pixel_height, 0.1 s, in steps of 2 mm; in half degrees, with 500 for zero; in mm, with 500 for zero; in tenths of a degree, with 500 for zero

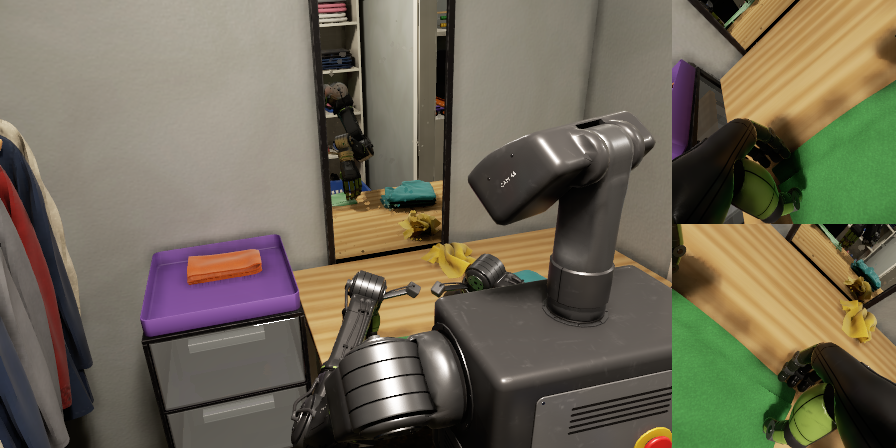R 245 745 1037, 2 100 -6, -26 7 96, 47, tips 15 15 125, 21 77 125, 4 77 125, -13 78 122, -27 80 109. L 33 742 1001, 1 100 -6, 16 -7 -98, 40, tips 15 -22 124, 21 -76 125, 4 -79 125, -12 -78 121, -27 -80 109. Base. Camera 1580, -2 40 92, 100 6 0

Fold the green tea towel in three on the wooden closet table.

R454333412501500500499t500500500i500500500m500500500r500500500l500500500 L369346413500500500507t500506500i501498500m500501500r500499500l500500500 B500500500
